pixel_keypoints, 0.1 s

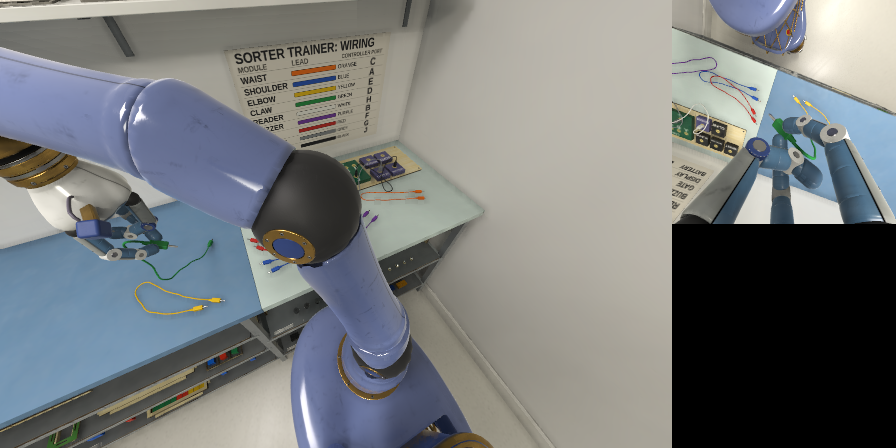R -301 30 370, 13 60 79, -96 29 -6, 18, tips 0 27 99, 11 1 143, -12 1 144. Base. Camera 654, 0 -64 -77

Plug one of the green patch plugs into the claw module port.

R293410591349493563335496562t500500500i486499493m514498493
